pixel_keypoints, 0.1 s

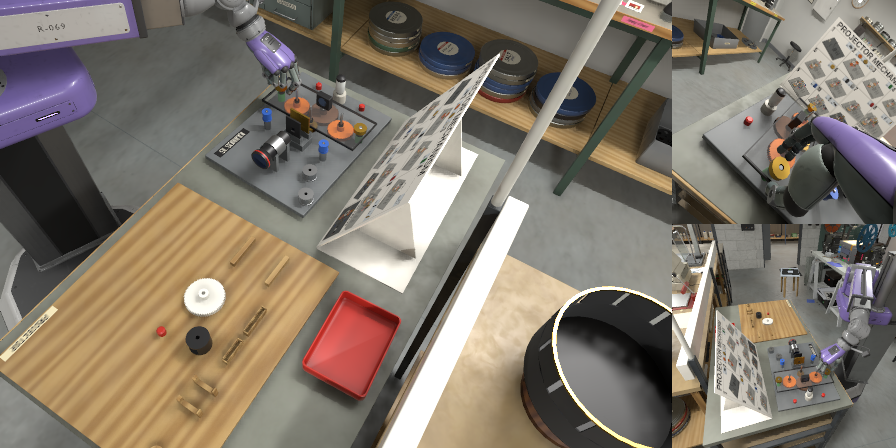R -129 -330 1149, -7 54 84, 89 41 -19, 39, tips 15 20 122, 24 75 123, 6 73 122, -8 31 78, -18 32 68. Base. Camera 842, 6 -56 -83

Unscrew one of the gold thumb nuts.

R443224500440280504451300494t500505500i500496500m500498500r500500500l500501502 B500500500
